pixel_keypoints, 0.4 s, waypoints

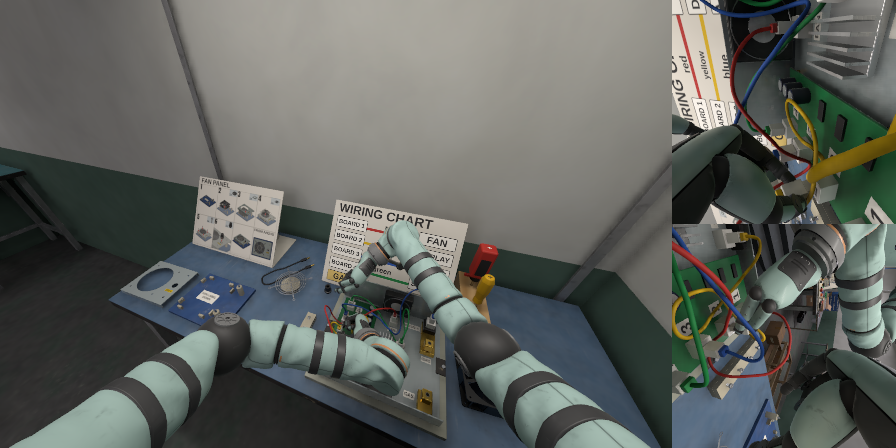R 20 163 630, -60 41 68, -50 48 -73, 34, tips 12 7 104, 13 71 105, 5 36 62. L 16 282 597, -65 40 64, -34 59 -73, 4, tips 11 -27 104, 13 -50 105, 5 -38 53. Base. Camera 643, 0 -82 -57

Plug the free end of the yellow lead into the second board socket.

R537568500512575505501597495t500500500i500500500m500500499 L540649501504661506506653496t503482494i503517493m500500500 B500500500
